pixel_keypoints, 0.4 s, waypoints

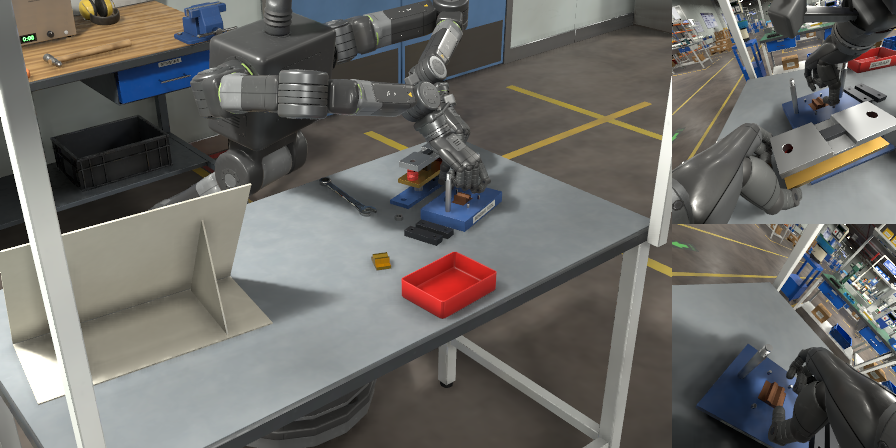R 278 -70 1926, 4 88 47, 80 26 -54, 26, tips 16 18 109, 16 73 107, 6 44 74, -10 40 65, -21 39 59. L 256 -149 2091, -22 97 14, -80 -26 54, 32, tips 16 -13 124, 14 -76 125, 6 -45 63, -10 -44 56, -22 -42 51. Base. Camera 909, -4 -88 -47

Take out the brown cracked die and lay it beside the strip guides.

R626392507614463507634471506t501500498i500503500m500500501r500500501l500500501 L617330500599402498612407502t502487498i502513498m500500500r500500500l500501501 B500500500
